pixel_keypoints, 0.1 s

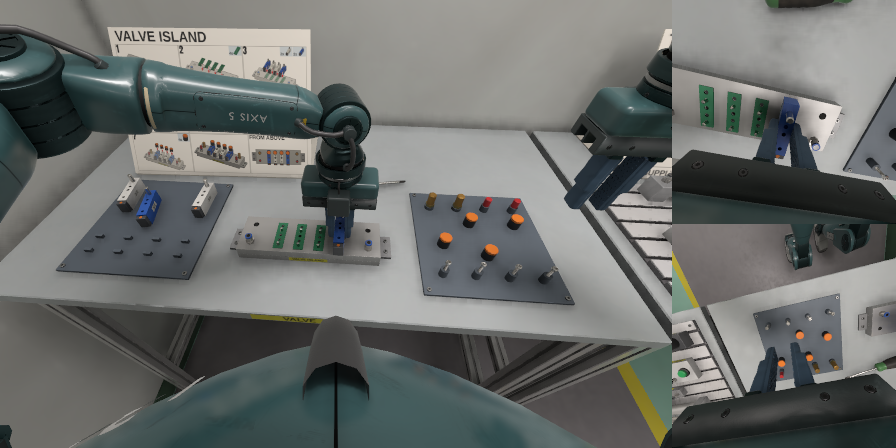R 306 -32 346, 0 67 74, -100 -5 4, 20. L 7 9 506, 0 67 74, 100 5 -5, 17. Base. Head 0 48. Camera 428, 0 -67 -74

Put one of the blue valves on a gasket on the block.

R838312501 L503426502517508501488505502 B500500500
